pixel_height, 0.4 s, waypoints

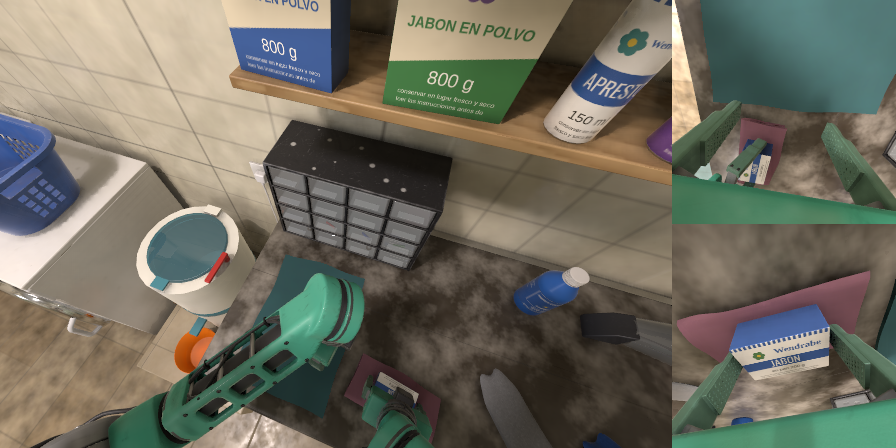R 125 711 5, 16 94 30, -88 0 47, 104. L -8 624 106, 0 100 0, 48 0 88, 101. Base. Camera 747, 0 85 53, 100 0 0

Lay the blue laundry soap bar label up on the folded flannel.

R404400104500500500500 L331338123 B500500500
